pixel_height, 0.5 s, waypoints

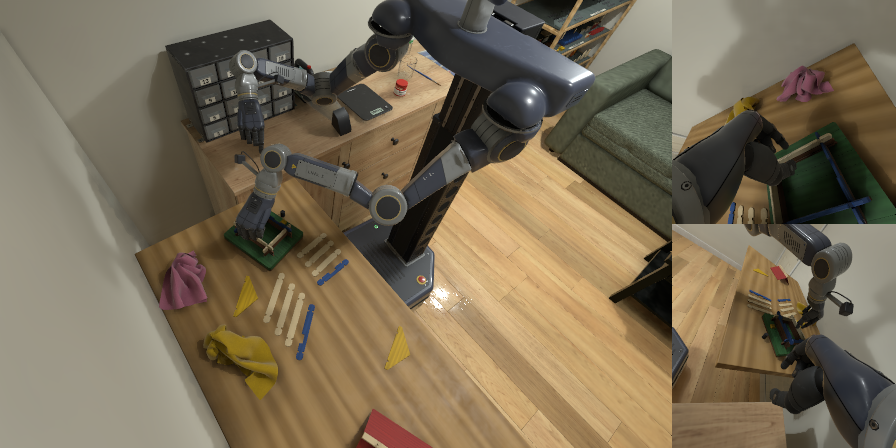R -181 771 836, 4 99 -15, 23 -16 -96, 21, tips 15 22 124, 15 72 126, 6 43 74, -10 40 66, -21 39 60. L -170 825 538, 0 100 -1, 51 1 86, 9, tips 16 -29 124, 15 -63 125, 6 -43 74, -10 -41 66, -22 -39 59. Base. Camera 904, 7 82 57, 100 -8 0

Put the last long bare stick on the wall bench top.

R259144132500500500499t500500500i500500500m500500500r500500500l500500500 L252233068500500500491t499494500i500509500m500500500r500500500l500500500 B500500500
